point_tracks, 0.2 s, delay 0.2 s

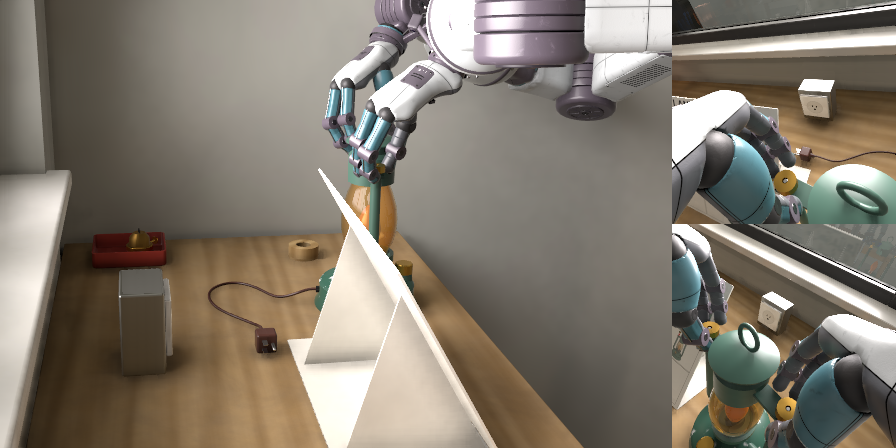R 53 -136 1553, 11 99 6, -87 12 -49, 34, tips 21 31 153, 34 85 154, 9 86 154. L 64 -88 1406, -24 86 45, 62 -22 75, 31, tips 21 -33 153, 34 -85 155, 9 -83 154. Base. Camera 598, 3 -95 -30
0: (359.6, 67.4, 1.545)
1: (381.1, 139.1, 1.566)
2: (353.2, 141.8, 1.540)
3: (0.021, 0.031, 0.153)
4: (0.034, 0.085, 0.154)
5: (0.009, 0.086, 0.154)
10: (400.0, 89.5, 1.351)
11: (387.9, 160.7, 1.425)
12: (367.6, 166.8, 1.386)
13: (0.021, -0.033, 0.153)
14: (0.034, -0.085, 0.155)
15: (0.009, -0.083, 0.154)
base: (0.000, 0.000, 0.000)

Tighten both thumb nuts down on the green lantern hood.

0: (360.1, 66.4, 1.544)
1: (381.3, 138.3, 1.564)
2: (353.8, 140.8, 1.538)
3: (0.021, 0.032, 0.153)
5: (0.009, 0.085, 0.154)
10: (400.5, 88.9, 1.349)
11: (388.4, 160.2, 1.423)
12: (367.7, 166.3, 1.383)
13: (0.021, -0.031, 0.153)
14: (0.034, -0.083, 0.154)
15: (0.009, -0.085, 0.154)
